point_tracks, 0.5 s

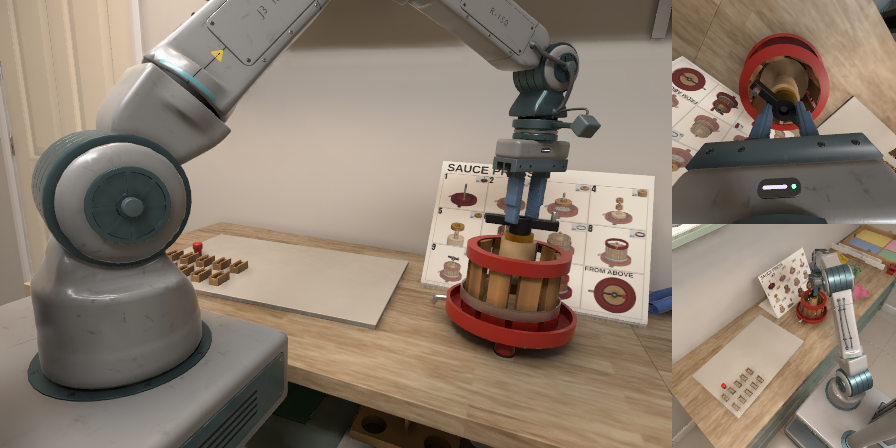R 306 -15 654, -4 97 25, -92 6 -39, 33. Base. Camera 344, 4 -97 -24
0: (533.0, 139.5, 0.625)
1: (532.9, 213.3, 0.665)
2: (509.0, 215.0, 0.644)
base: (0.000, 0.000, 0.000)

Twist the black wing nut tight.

0: (533.0, 139.6, 0.625)
1: (534.9, 212.7, 0.670)
2: (506.8, 215.6, 0.639)
base: (0.000, 0.000, 0.001)
